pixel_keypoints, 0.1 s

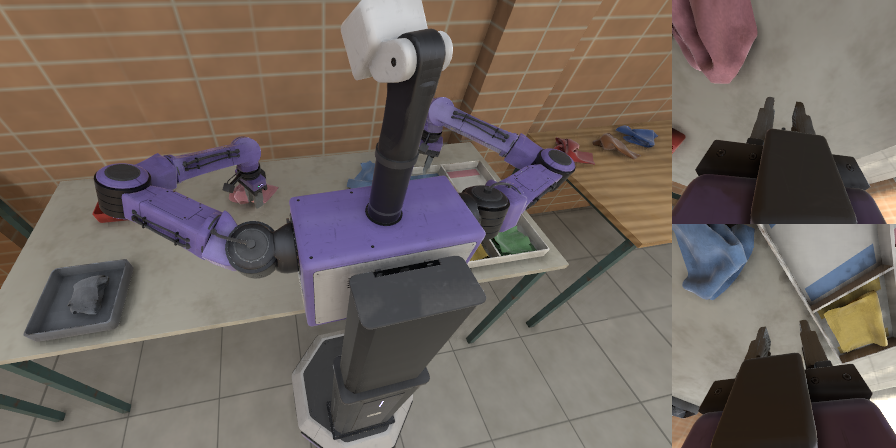R 281 -193 1070, -9 66 74, 97 23 -8, 44. L -271 -78 1043, -6 61 79, 72 57 -39, 28. Base. Camera 1667, 3 -65 -76

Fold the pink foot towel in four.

R589372489568413489586418496 L417415521429460520416449518 B500500500
